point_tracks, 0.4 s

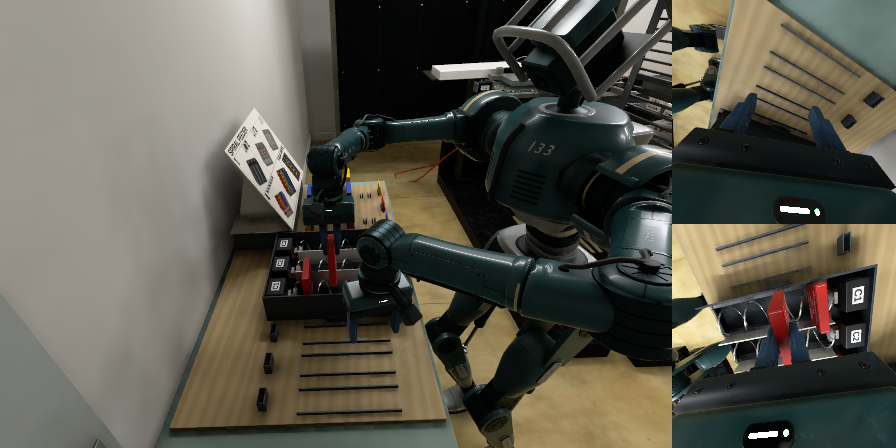R -11 57 812, 6 90 43, -100 5 2, 15. L 72 199 657, 1 81 59, -96 16 -21, 72. Base. Camera 678, -5 -84 -55
0: (327.0, 199.4, 0.760)
1: (338.1, 247.3, 0.811)
2: (322.8, 248.1, 0.812)
10: (377.2, 284.0, 0.586)
11: (349.6, 334.9, 0.647)
12: (396.2, 323.7, 0.666)
base: (0.000, 0.000, 0.000)

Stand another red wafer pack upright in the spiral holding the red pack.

0: (326.9, 202.1, 0.765)
1: (337.0, 249.5, 0.817)
2: (323.5, 250.2, 0.817)
10: (377.2, 284.1, 0.586)
11: (349.8, 334.9, 0.647)
12: (396.1, 323.9, 0.666)
